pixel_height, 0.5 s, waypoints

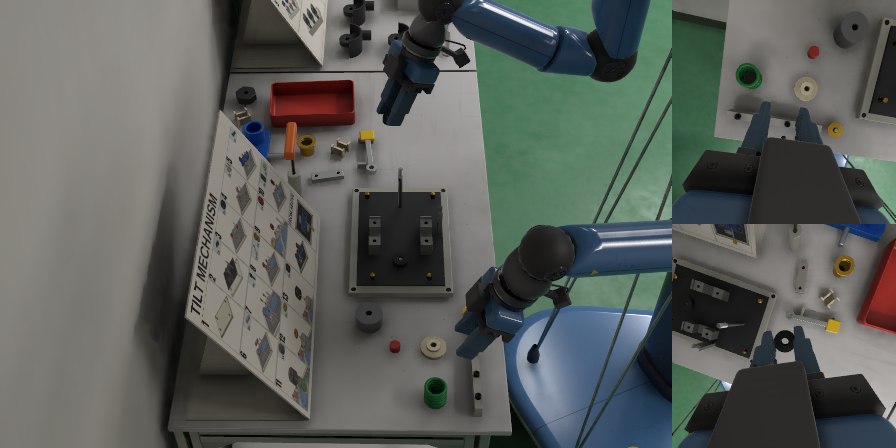R 53 1136 1307, -38 91 -19, -46 -1 89, 26. L 152 1205 860, -43 90 2, 4 0 100, 35. Base. Camera 1286, -3 74 68, 100 4 0

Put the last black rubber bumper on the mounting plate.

R400156140499499500491 L466338081500500500500
